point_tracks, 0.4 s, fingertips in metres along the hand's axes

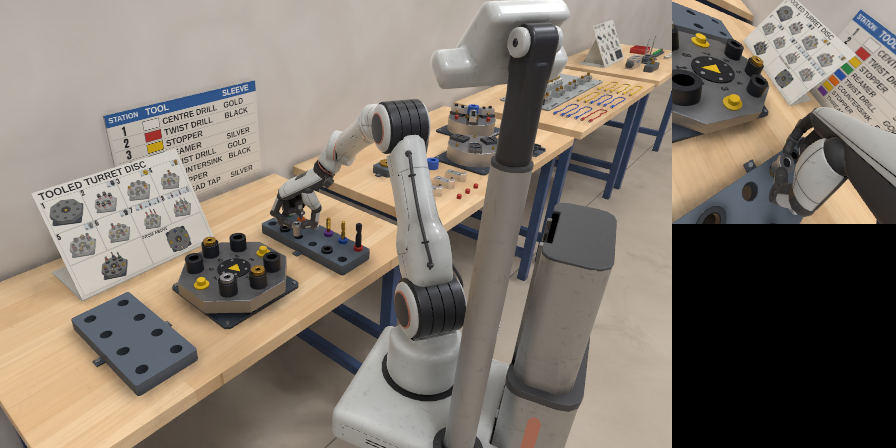R -117 10 1563, 0 87 50, -98 -10 18, 13, tips 25 43 155, 26 91 156, 9 62 91, -14 58 81, -31 58 74. Base. Camera 855, 1 -87 -50
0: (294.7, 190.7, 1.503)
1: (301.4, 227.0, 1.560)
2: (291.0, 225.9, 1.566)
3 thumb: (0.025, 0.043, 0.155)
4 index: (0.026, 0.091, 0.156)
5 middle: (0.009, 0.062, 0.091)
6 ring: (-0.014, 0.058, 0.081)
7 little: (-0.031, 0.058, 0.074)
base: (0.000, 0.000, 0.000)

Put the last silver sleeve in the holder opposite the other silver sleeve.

0: (274.7, 181.0, 1.450)
1: (280.4, 218.8, 1.507)
2: (273.8, 218.1, 1.511)
3 thumb: (0.027, 0.067, 0.144)
4 index: (0.029, 0.069, 0.144)
5 middle: (0.009, 0.064, 0.088)
6 ring: (-0.015, 0.060, 0.080)
7 little: (-0.031, 0.060, 0.072)
